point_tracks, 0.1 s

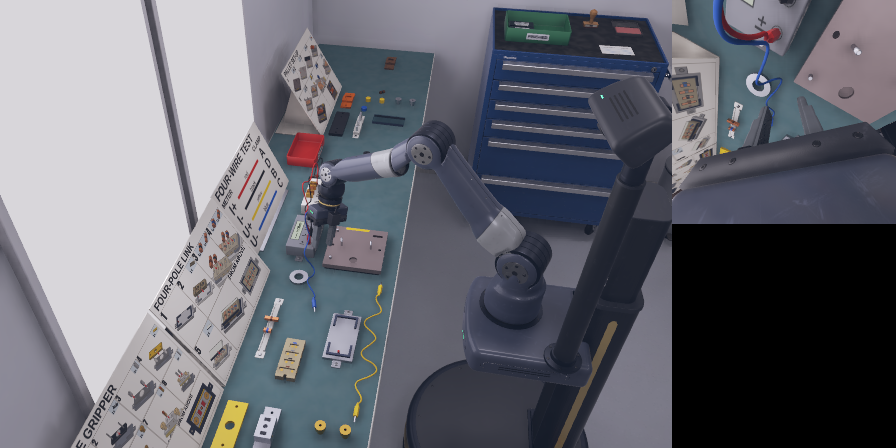R -40 54 1821, -16 89 42, 81 -12 57, 39. Base. Camera 1335, 0 -76 -65
0: (327.9, 204.7, 1.770)
1: (313.1, 242.8, 1.804)
2: (329.7, 240.1, 1.838)
base: (0.000, 0.000, 0.000)

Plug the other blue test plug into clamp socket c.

0: (321.4, 210.6, 1.759)
1: (308.7, 250.8, 1.782)
2: (327.2, 249.4, 1.807)
